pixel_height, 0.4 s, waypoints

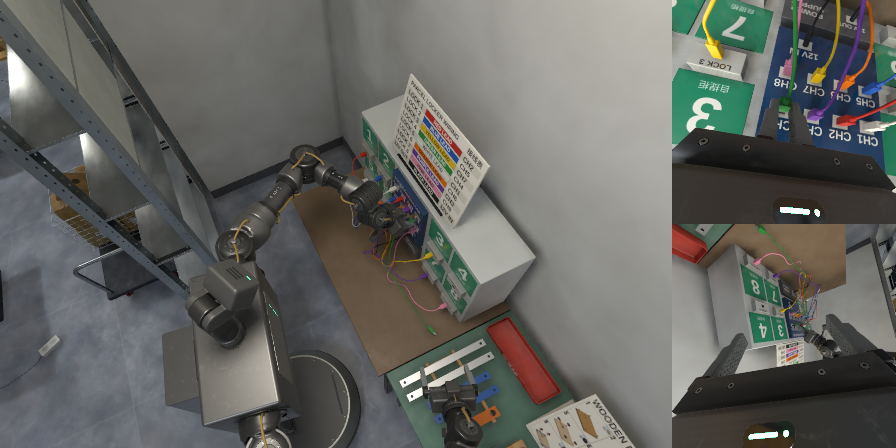R 181 1244 222, -3 57 82, -100 0 -4, 110. L 129 1318 747, 61 74 28, -42 0 91, 15. Base. Camera 1643, -9 86 49, 100 10 0

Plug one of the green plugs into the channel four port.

R444370399499500499500 L408221327500500500485 B500500500
